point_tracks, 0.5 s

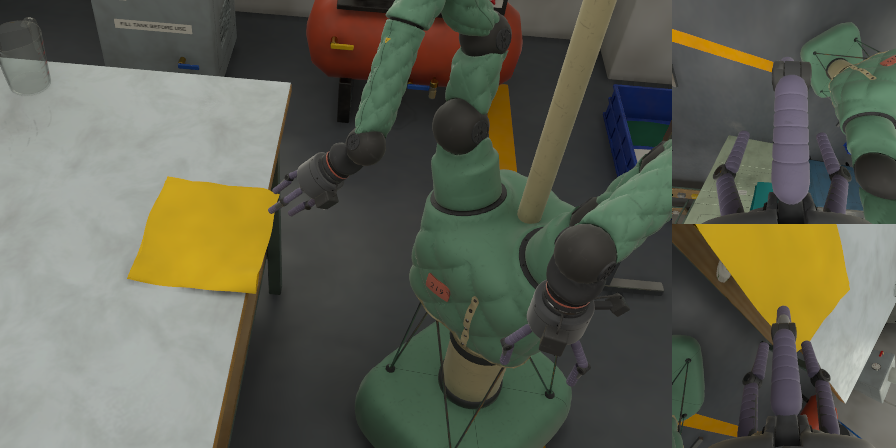R -112 -43 1585, -69 43 58, -71 -52 -46, 51. L 311 203 1165, -4 68 74, -64 -58 50, 102. Camera 2027, 4 -68 -73
0: (320.3, 175.2, 1.515)
1: (293.6, 211.3, 1.601)
2: (267.9, 192.9, 1.568)
10: (559.3, 309.5, 1.077)
11: (508.9, 330.1, 1.196)
12: (571.0, 383.6, 1.135)

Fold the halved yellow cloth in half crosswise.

0: (325.5, 204.9, 1.574)
1: (285.0, 230.5, 1.645)
2: (267.5, 209.3, 1.601)
10: (559.4, 309.6, 1.077)
11: (509.0, 330.2, 1.196)
12: (571.1, 383.7, 1.135)
